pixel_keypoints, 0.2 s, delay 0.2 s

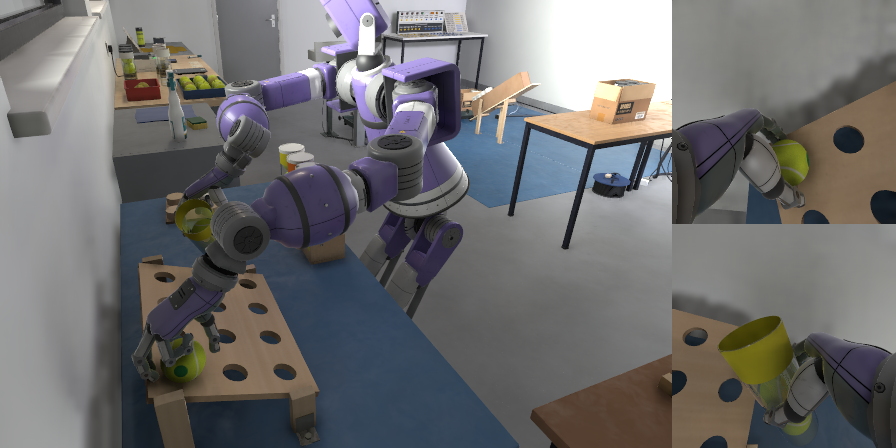R -283 10 1011, 1 95 31, -100 2 -5, 67, tips 16 6 125, 23 88 126, 6 88 126, -10 43 56. L -231 201 702, 0 89 47, 84 -25 48, 79, tips 15 0 124, 24 -93 126, 6 -93 126, -10 -40 66. Base. Camera 668, 0 -89 -46

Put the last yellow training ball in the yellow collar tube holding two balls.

R365425500387505500353506500t501534495i499483499m501484497r500500500 L335599500373681494320712506t500489500i500511500m500511500r500500500 B500500500
